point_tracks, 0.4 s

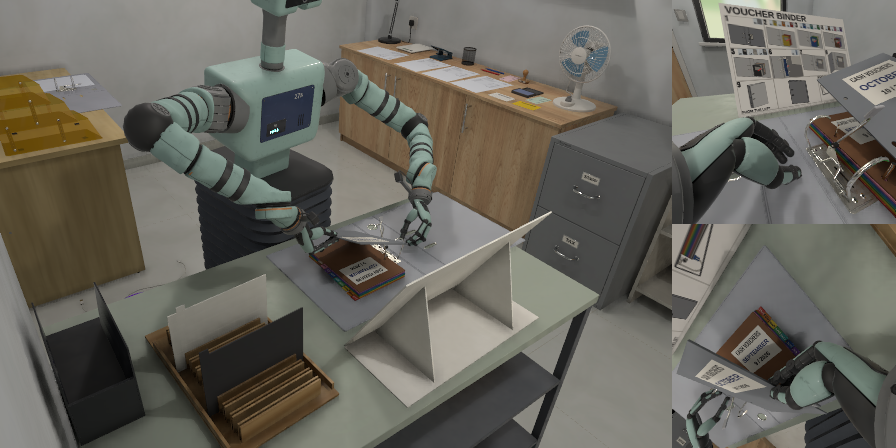R -7 33 1236, 78 -11 62, -20 89 41, 0, tips 12 32 104, 21 39 105, 4 46 106. L 189 39 1394, -59 81 1, -60 -44 67, 13, tips 13 -26 105, 18 -52 105, 4 -53 105. Base. Camera 1601, 3 -85 -53
0: (289.9, 243.6, 1.162)
1: (332.7, 233.2, 1.232)
2: (331.1, 240.6, 1.240)
3: (0.012, 0.032, 0.104)
4: (0.021, 0.039, 0.105)
5: (0.004, 0.046, 0.106)
10: (431.7, 201.4, 1.393)
11: (401.2, 234.8, 1.405)
12: (409.8, 240.5, 1.382)
13: (0.013, -0.026, 0.105)
14: (0.018, -0.052, 0.105)
15: (0.004, -0.053, 0.105)
base: (0.000, 0.000, 0.000)

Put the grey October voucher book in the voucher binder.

0: (290.0, 243.6, 1.164)
1: (333.0, 233.7, 1.234)
2: (331.2, 241.0, 1.242)
3: (0.016, 0.051, 0.096)
4: (0.017, 0.033, 0.102)
5: (0.004, 0.040, 0.103)
10: (431.7, 201.4, 1.393)
11: (401.1, 234.7, 1.405)
12: (409.8, 240.5, 1.382)
13: (0.012, -0.026, 0.105)
14: (0.018, -0.052, 0.106)
